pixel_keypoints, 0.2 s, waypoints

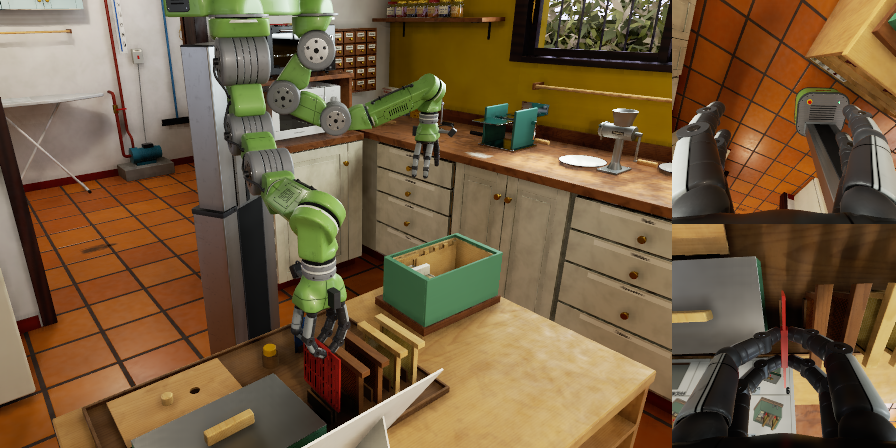R -28 223 948, 1 93 38, 80 -23 55, 2, tips 18 -8 146, 18 9 146, -18 9 146, -18 -9 146. L 295 -185 1685, 1 93 38, -40 35 -85, 126, tips 18 74 147, 18 -74 147, -18 -74 147, -18 74 147. Base. Camera 725, -1 -93 -38

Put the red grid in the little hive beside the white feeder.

R482586496480674497487669494t500519490i500473485m500473485r500527485 L590361500 B500500500
